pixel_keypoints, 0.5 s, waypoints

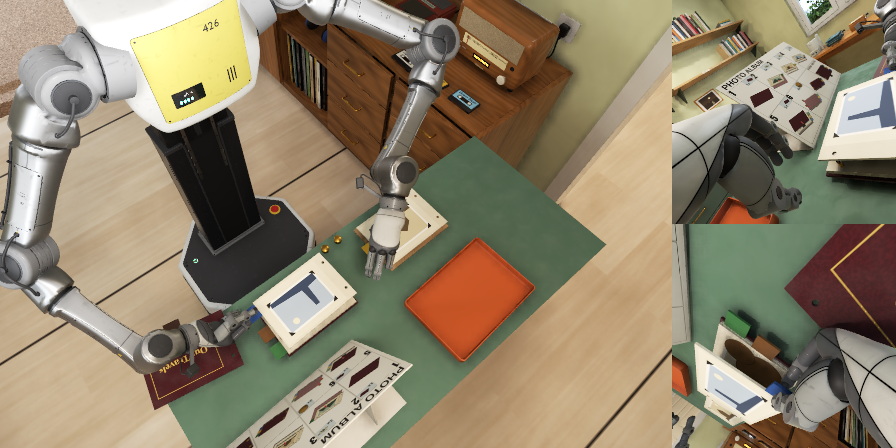R -200 214 1080, 80 -57 20, 11 46 88, 0, tips 18 44 131, 18 58 132, 7 49 68, -11 47 60. L 93 101 1082, -8 75 65, 18 -64 75, 36, tips 14 -24 134, 26 -76 135, 7 -77 135, -11 -44 71. Base. Camera 1108, 1 -49 -87

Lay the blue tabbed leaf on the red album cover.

R373671478414622477417626477t505539475i508463476m500499501r500499500 L544505500538546502536575497t500500500i500500500m500500500r500500500 B500500500
